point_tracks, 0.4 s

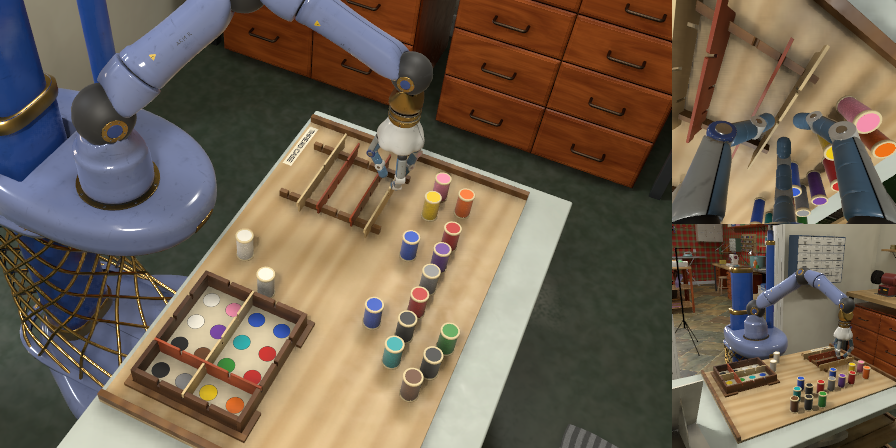R 114 -96 1549, -7 66 75, 90 36 -24, 26, tips 0 -21 147, 18 10 147, -18 10 146. Base. Camera 1172, 6 -66 -75
0: (400.8, 128.9, 1.459)
1: (382.3, 170.3, 1.554)
2: (403.7, 178.4, 1.543)
3: (0.000, -0.021, 0.147)
4: (0.018, 0.010, 0.147)
5: (-0.018, 0.010, 0.146)
base: (0.000, 0.000, 0.000)

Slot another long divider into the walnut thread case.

0: (400.8, 130.3, 1.462)
1: (382.6, 171.4, 1.558)
2: (403.9, 179.4, 1.547)
4: (0.018, 0.011, 0.147)
5: (-0.019, 0.010, 0.146)
